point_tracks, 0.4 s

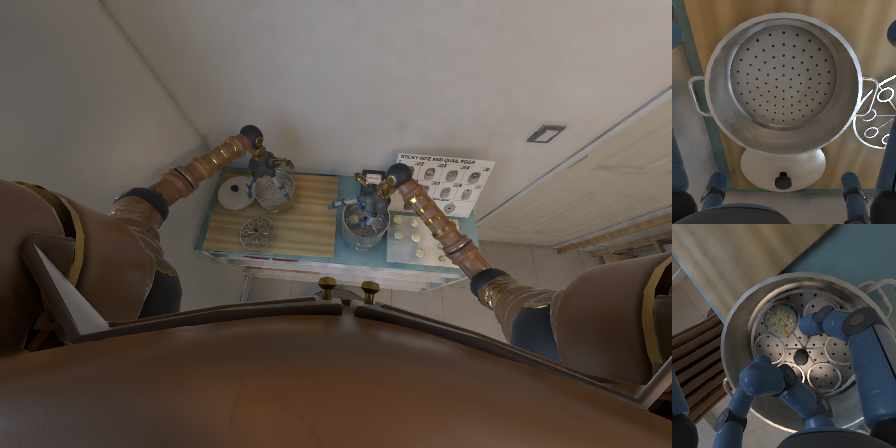R 104 -46 959, -34 38 86, 94 10 33, 96, tips 0 -141 158, 35 0 179, 0 -26 113, -34 0 179. L -308 -204 1075, 0 40 92, 67 68 -30, 195, tips 0 124 169, 123 0 170, 0 -124 170, -124 0 170. Base. Camera 1050, 0 -39 -92
0: (373.1, 199.0, 0.856)
1: (346.9, 210.5, 0.940)
2: (371.3, 213.7, 0.978)
3: (0.000, -0.141, 0.158)
4: (0.035, 0.000, 0.179)
5: (0.000, -0.026, 0.113)
6: (-0.034, 0.000, 0.179)
10: (263.5, 164.5, 0.965)
11: (284.3, 194.9, 1.043)
12: (258.1, 166.9, 1.107)
13: (0.000, 0.124, 0.169)
14: (0.123, 0.000, 0.170)
15: (0.000, -0.124, 0.170)
16: (-0.124, 0.000, 0.170)
base: (0.000, 0.000, 0.000)

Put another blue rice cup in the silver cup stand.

0: (398.8, 191.6, 0.845)
1: (371.1, 208.7, 0.920)
2: (393.2, 206.4, 0.969)
6: (-0.034, 0.000, 0.178)
10: (263.7, 164.4, 0.965)
11: (284.5, 194.8, 1.043)
12: (258.3, 166.8, 1.107)
13: (0.000, 0.124, 0.170)
